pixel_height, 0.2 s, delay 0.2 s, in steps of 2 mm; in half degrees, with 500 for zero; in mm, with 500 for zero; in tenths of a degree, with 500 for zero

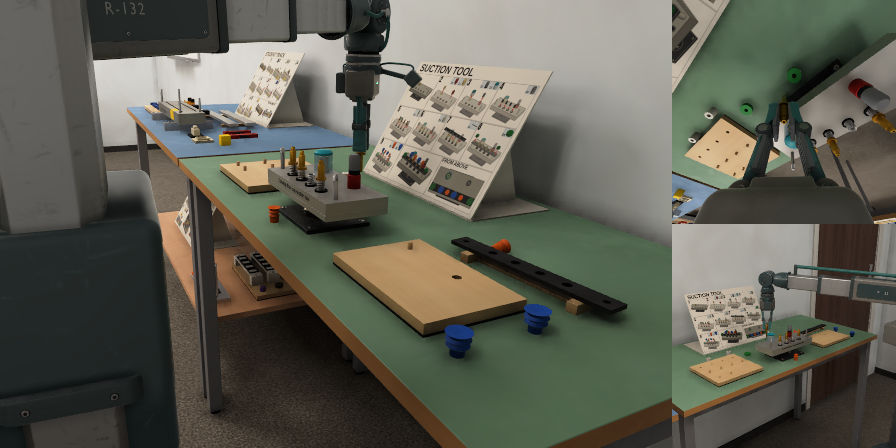R 50 181 1025, 0 100 0, -24 1 -97, 11. Base. Camera 1109, 1 32 95, 100 -2 0

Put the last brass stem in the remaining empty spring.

R325131479500500500497
